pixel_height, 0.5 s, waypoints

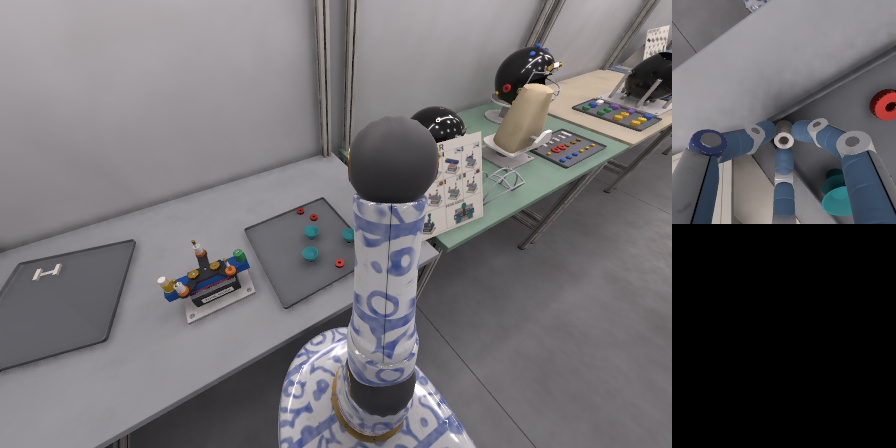R 107 627 467, 0 100 0, -87 0 50, 18, tips 0 -17 146, 14 8 147, -15 9 146. Base. Head -30 47. Camera 657, 0 73 68, 100 0 0

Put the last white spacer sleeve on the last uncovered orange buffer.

R369251029500499500482t500508497i489493495m510494495 B500500500
